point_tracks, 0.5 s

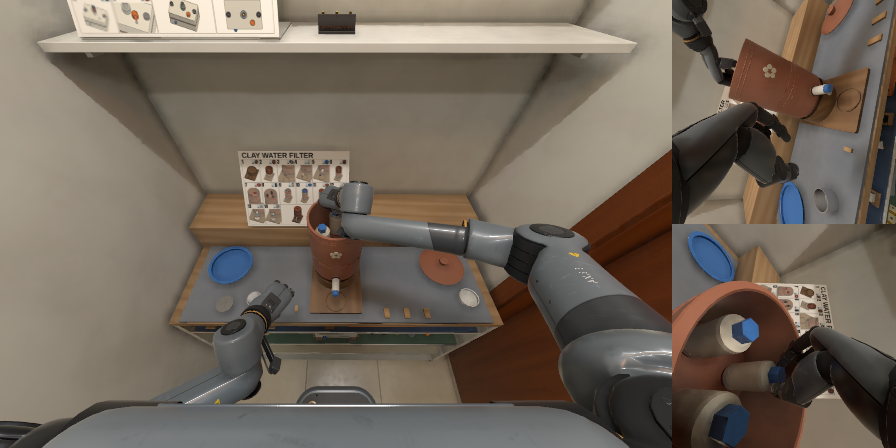R 2 -49 743, 25 23 94, -84 -44 32, 9, tips 17 29 123, 25 64 124, 6 45 64, -13 42 57. L -165 216 628, -30 31 90, -58 69 -43, 20, tips 17 -21 124, 26 -72 125, 6 -44 74, -13 -40 66. Base. Head 0 50. Camera 873, 0 -64 -77
0: (325.2, 195.9, 0.630)
1: (339.3, 210.0, 0.738)
2: (331.9, 206.4, 0.747)
3: (0.017, 0.029, 0.123)
4: (0.025, 0.064, 0.124)
5: (0.006, 0.045, 0.064)
6: (-0.013, 0.042, 0.057)
10: (279.8, 300.2, 0.520)
11: (271.3, 306.3, 0.619)
12: (281.1, 294.2, 0.637)
13: (0.017, -0.021, 0.124)
14: (0.026, -0.072, 0.125)
15: (0.006, -0.044, 0.074)
16: (-0.013, -0.040, 0.066)
base: (0.000, 0.000, 0.000)
head: (0.000, 0.873)

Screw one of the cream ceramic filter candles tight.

0: (325.3, 195.6, 0.631)
1: (340.1, 210.0, 0.738)
2: (331.9, 205.8, 0.749)
3: (0.016, 0.026, 0.123)
4: (0.025, 0.067, 0.125)
5: (0.006, 0.044, 0.065)
10: (280.2, 299.9, 0.521)
11: (271.6, 306.1, 0.620)
12: (281.5, 294.0, 0.637)
16: (-0.013, -0.041, 0.066)
base: (0.000, 0.000, -0.001)
head: (0.003, 0.872)
